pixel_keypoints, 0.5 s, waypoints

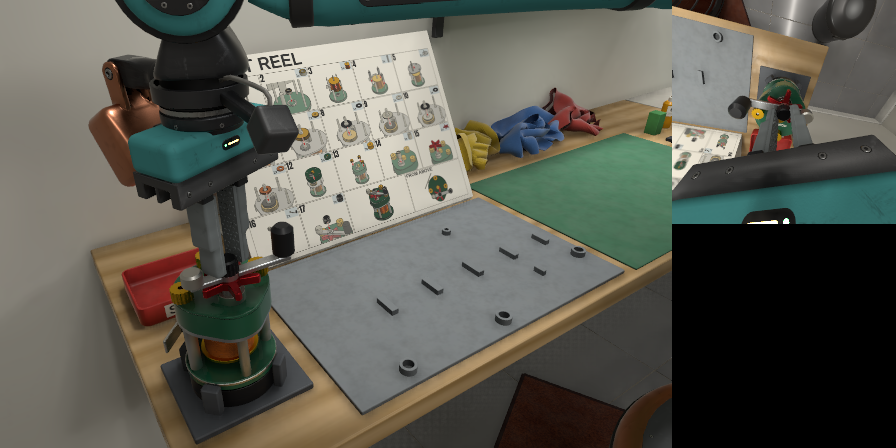R -97 26 448, 2 87 49, -53 42 -73, 18. Camera 409, -2 -87 -49

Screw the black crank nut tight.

R369341495399542461378540532
